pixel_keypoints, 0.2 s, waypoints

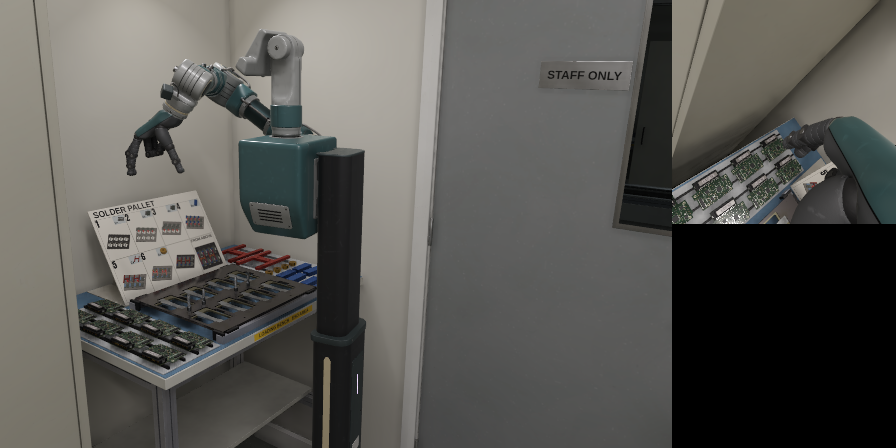R -417 -127 1307, 5 98 20, -99 2 14, 96, tips 15 -12 123, 23 106 124, 6 106 125, -10 40 66, -21 39 60. Base. Camera 669, 2 -97 -26

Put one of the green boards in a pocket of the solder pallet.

R300357513332432518281437498t500500500i499500500m499500500r500500500l501499500 B500500500
